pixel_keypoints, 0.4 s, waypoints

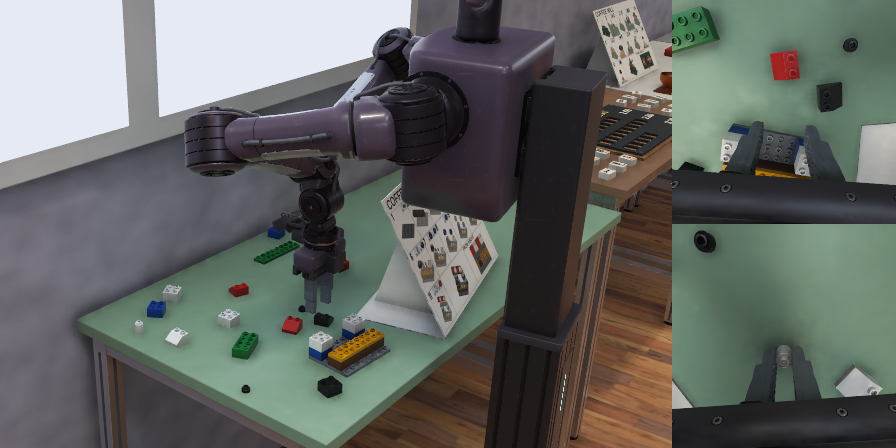R -42 111 1977, -4 92 39, -76 -28 59, 15. L -34 149 1748, -4 92 40, 55 -31 77, 40. Base. Camera 917, 4 -92 -40

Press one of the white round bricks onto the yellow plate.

R477499444480580448472577443 L403532501409608500400625502 B500500500
